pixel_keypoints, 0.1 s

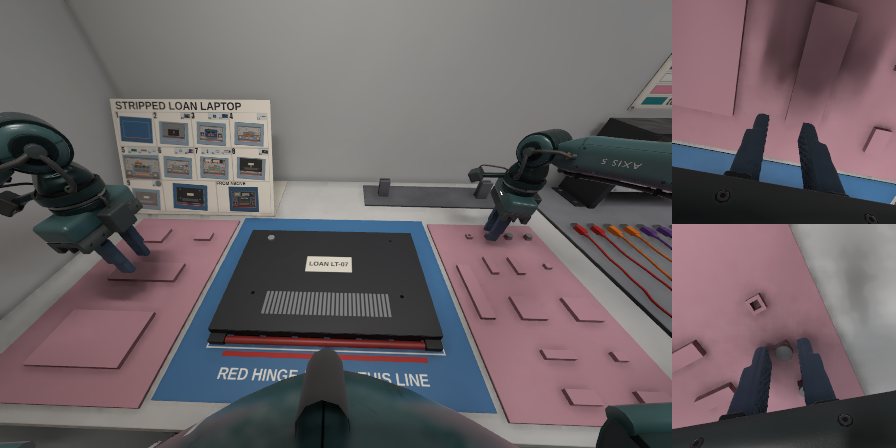R 381 18 549, 0 75 66, 29 -63 72, 25. L -365 61 404, 0 75 66, 3 -66 75, 28. Base. Head -2 41. Camera 402, 0 -75 -66

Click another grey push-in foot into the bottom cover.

R679448502655519503651501502 B500500500
